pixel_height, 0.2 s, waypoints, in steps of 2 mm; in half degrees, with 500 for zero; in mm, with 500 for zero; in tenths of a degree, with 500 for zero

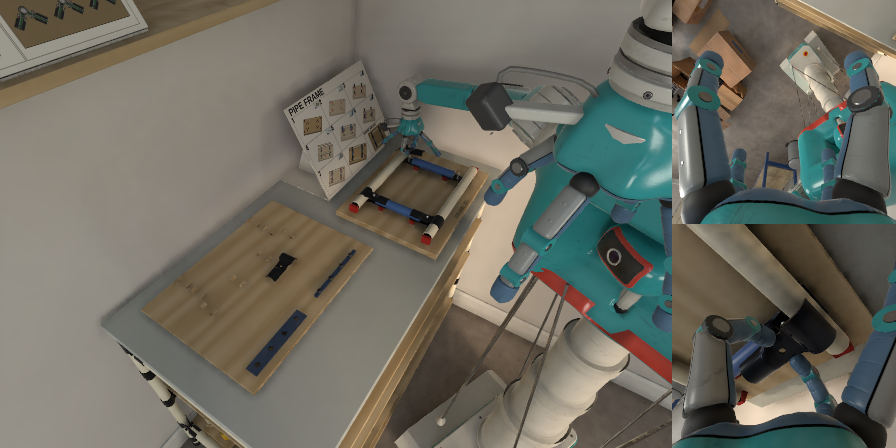R 249 751 1114, 11 99 -7, 57 0 82, 23, tips 0 -19 111, 98 0 106, 0 17 111, -98 0 106. L 180 225 206, 0 100 0, -54 0 84, 126, tips 0 73 123, 73 0 123, 0 -73 123, -73 0 123. Base. Camera 1616, 0 70 72, 100 0 0

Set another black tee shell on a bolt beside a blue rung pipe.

R408155425501501501485t500503498i500500500m500494497r500500500 L569245696
